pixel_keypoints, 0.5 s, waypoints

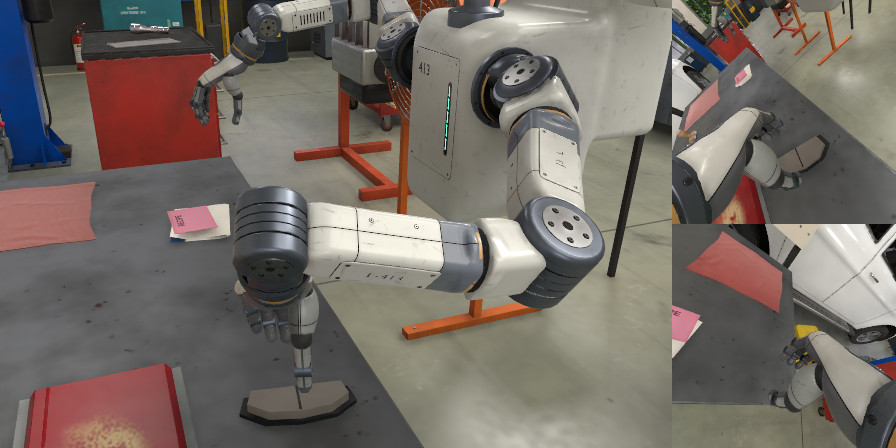R -248 -224 1320, 1 91 42, -100 1 1, 50, tips 15 14 124, 21 79 125, 4 79 125, -13 80 122, -28 81 109. L -39 139 665, 7 90 43, 16 41 -90, 70, tips 15 -5 124, 21 -89 126, 4 -90 125, -12 -90 121, -27 -91 109. Camera 1359, 0 -91 -42

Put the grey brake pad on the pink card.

R379264503402349503366349503t500500500i500500500m500500500r500500500l500500500 L451557507467741510458669503t500500500i500500500m500500500r500500500l500500500
